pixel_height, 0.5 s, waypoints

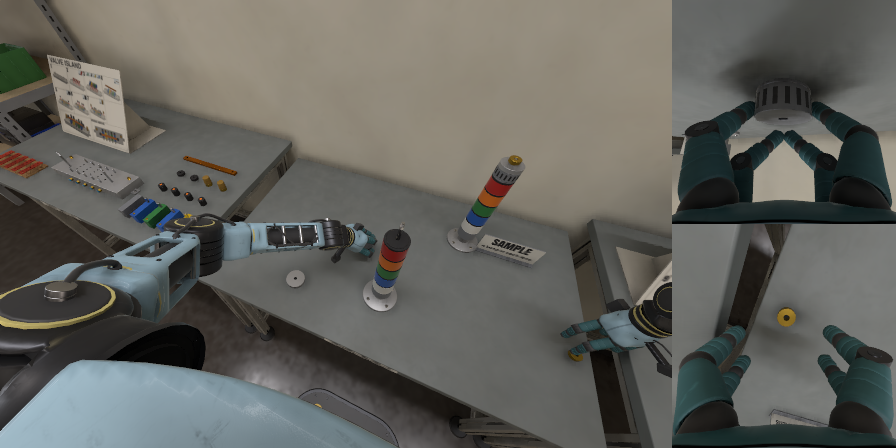R 601 636 159, 1 100 0, -100 1 -6, 80, tips 19 -48 131, 19 48 131, -19 48 131, -19 -48 131. L 100 677 481, 53 72 45, -65 0 76, 52, tips 19 33 131, 19 -35 131, -19 -7 132, -19 8 132. Base. Camera 710, 0 78 63, 100 0 0

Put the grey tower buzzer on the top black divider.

R591340074500500500499t500500500i500499499m500500500r500500500 L366238034500500500481t500485497i500523495m500519489r500480489 B499499500
